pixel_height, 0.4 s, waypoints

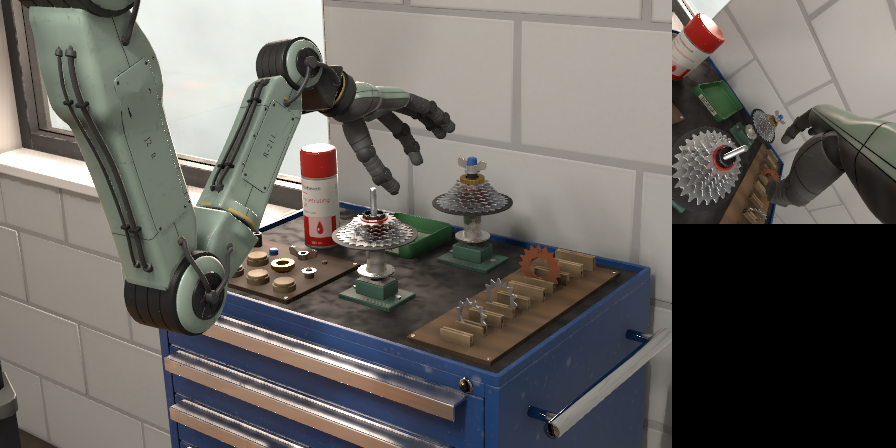R 77 452 1524, 45 90 -1, 51 -25 82, 95, tips 19 19 148, 27 106 150, 5 161 140, -19 155 133. Base. Camera 656, -2 33 94, 100 5 0

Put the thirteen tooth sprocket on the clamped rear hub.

R431175200522543520499t500500500i500500500m500500500r500500500
